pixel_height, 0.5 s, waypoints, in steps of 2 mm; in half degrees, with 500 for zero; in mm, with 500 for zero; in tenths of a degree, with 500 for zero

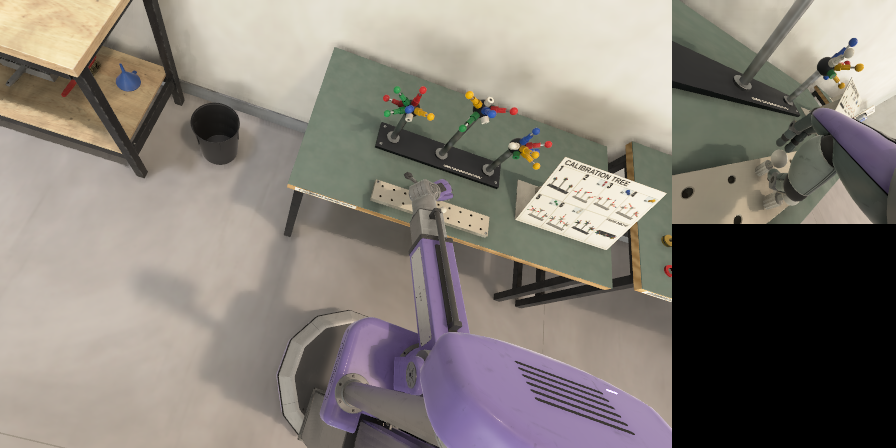R 611 1162 569, 22 97 5, 84 -22 51, 33, tips 15 23 121, 24 71 123, 6 72 122, -9 31 78, -18 32 70. Base. Camera 1960, 19 92 34, 98 -20 0

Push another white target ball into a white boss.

R433194399500500499488t500506500i500495500m500494500r500500498l500501501 B500501500
